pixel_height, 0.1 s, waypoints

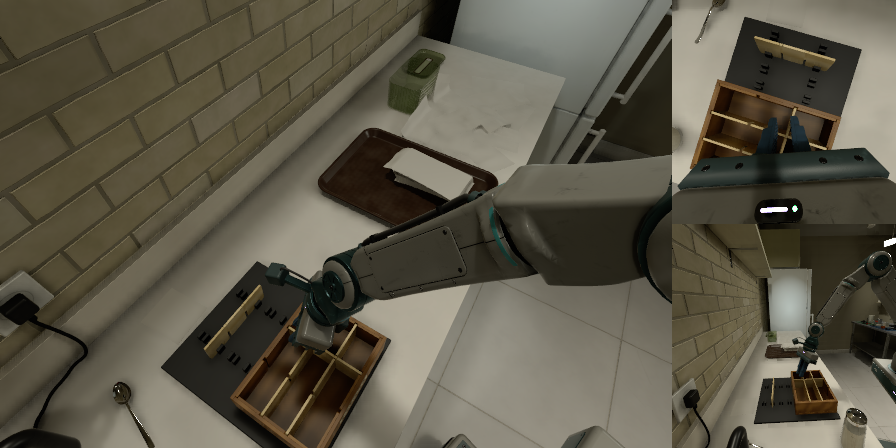R -56 624 261, -39 92 7, 18 0 98, 18. Camera 734, 1 78 62, 100 -1 0

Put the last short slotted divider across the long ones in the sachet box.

R272320111500455502500
